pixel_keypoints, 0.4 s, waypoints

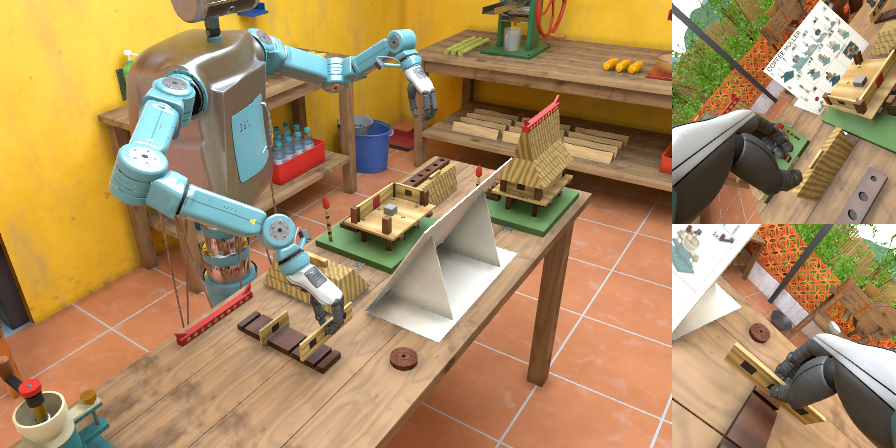R -18 207 1241, 5 86 50, 79 27 -55, 1, tips 15 38 124, 24 54 126, 6 55 125. L 250 -322 1786, 5 86 50, -58 -38 72, 27, tips 16 -26 124, 24 -68 126, 6 -68 125. Base. Camera 1641, -5 -87 -50

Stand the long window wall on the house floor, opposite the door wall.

R516490566514559561521562565t502513496i498493498m500494498 L584277500t500499500i500500500m500500500 B500500500
